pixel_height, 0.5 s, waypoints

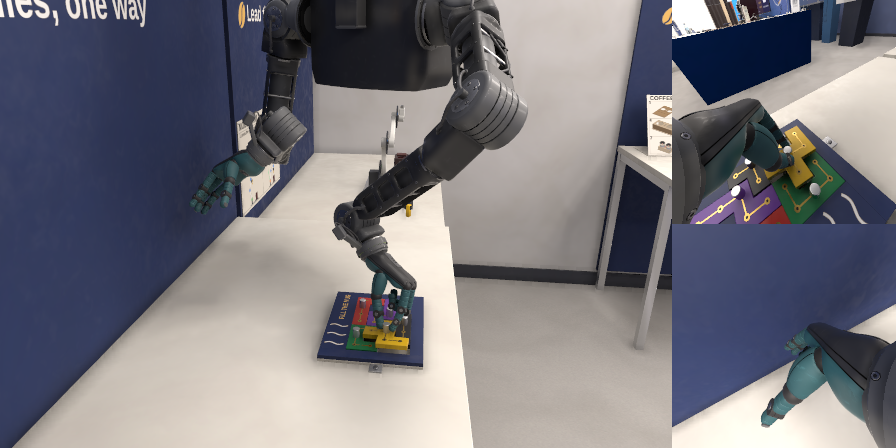R -269 352 1101, -40 67 -63, -69 24 69, 96, tips 15 -12 123, 21 106 124, 4 106 125, -13 107 122. L 98 542 928, -16 92 -37, -90 2 43, 3, tips 14 -32 125, 16 -57 126, 7 -44 68, -10 -42 60. Base. Camera 589, 0 34 94, 100 1 0

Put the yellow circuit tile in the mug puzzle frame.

R208202237 L388324044502489503497t501492498i501508498m500500500r500500500 B500500500
